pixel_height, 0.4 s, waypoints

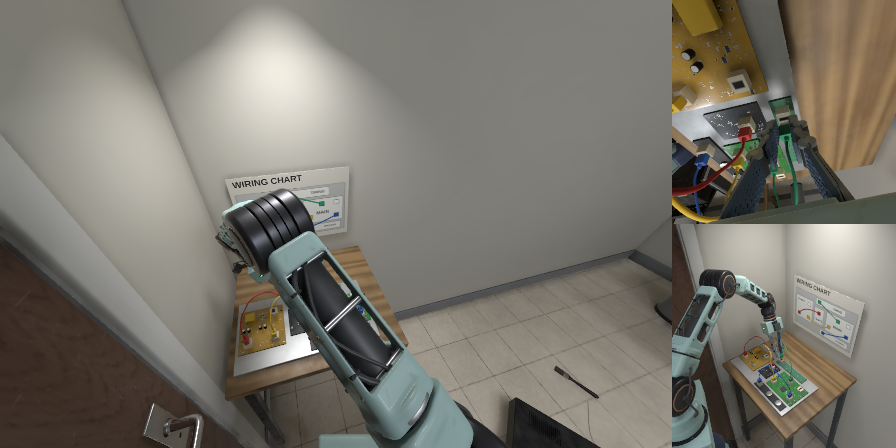R -164 642 484, 39 92 8, -28 3 96, 17. Base. Camera 718, 0 60 80, 100 0 0

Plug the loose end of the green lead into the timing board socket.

R288291061501500503483 B500500500
